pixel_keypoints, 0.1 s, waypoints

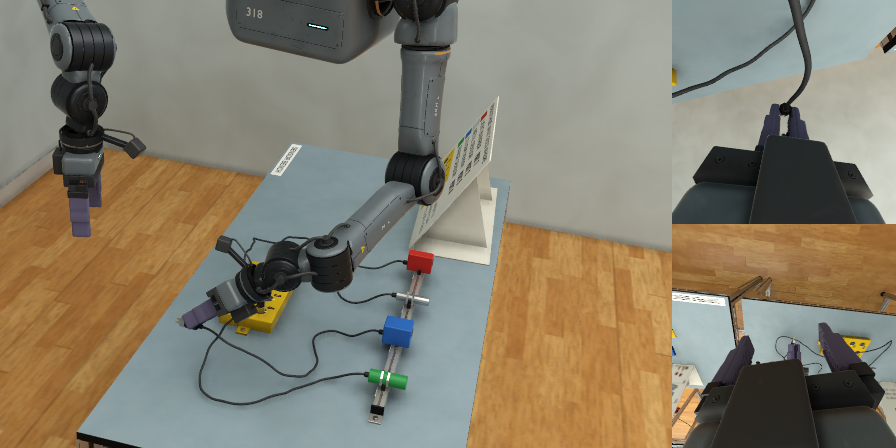R -415 -16 1501, -7 88 48, -6 -48 87, 94. L -255 170 1621, -80 47 37, -38 8 -92, 15. Base. Camera 1069, 8 -87 -48

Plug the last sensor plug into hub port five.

R248386500246509500258461500 L427540526376583533384590521 B500500500
